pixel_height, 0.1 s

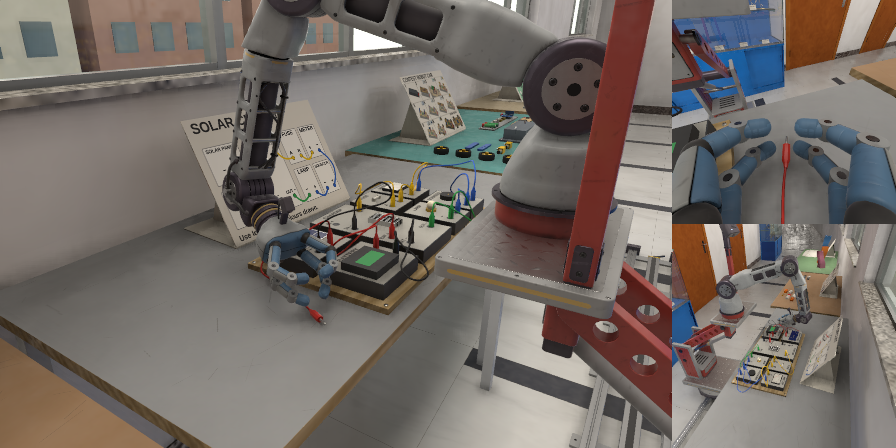R -37 395 703, 53 43 -73, -81 0 -59, 22, tips 18 -20 131, 18 18 128, -18 18 147, -18 -18 147. Base. Camera 451, 0 37 93, 100 1 0

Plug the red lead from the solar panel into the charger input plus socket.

R315288053500500500501t500499500i500499500m500500500r500500499 B500500500
